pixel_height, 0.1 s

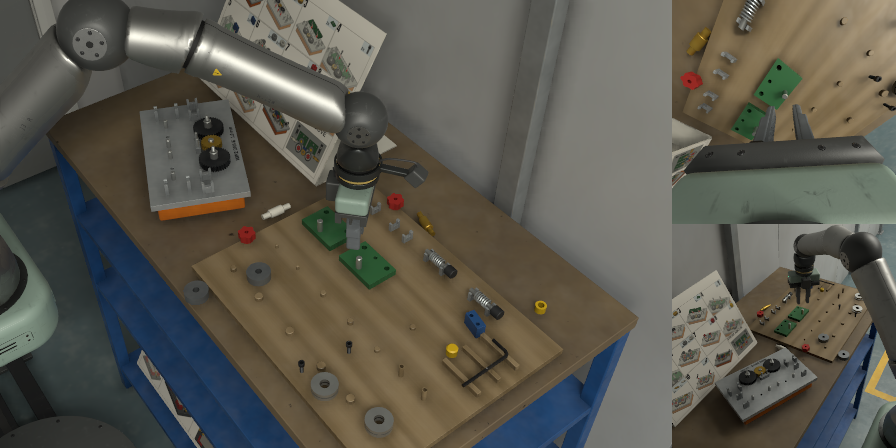R 34 944 925, -1 100 0, -19 0 -98, 24. Base. Camera 1040, 0 71 71, 100 0 0

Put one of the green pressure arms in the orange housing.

R358238091500504499500 B500500500
